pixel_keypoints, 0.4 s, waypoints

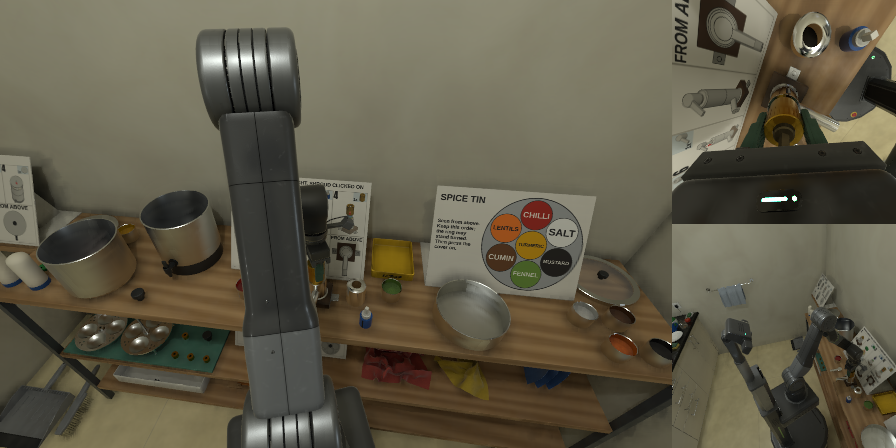R -54 123 836, 0 76 65, 35 61 -71, 46. Base. Camera 1531, 0 -76 -65

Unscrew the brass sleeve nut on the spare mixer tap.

R477517501469562482489571520 B500500500
